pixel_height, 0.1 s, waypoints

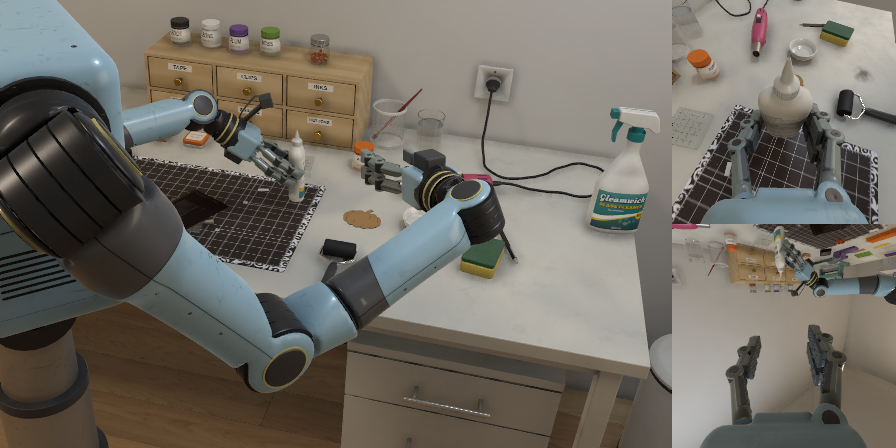R 105 588 1084, -43 17 89, -90 0 -44, 60. L -48 799 1414, 82 57 6, 8 -1 -100, 53. Camera 906, 2 55 84, 100 -4 0

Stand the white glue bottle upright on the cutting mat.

R387159318500499500500 L289177075501498500492
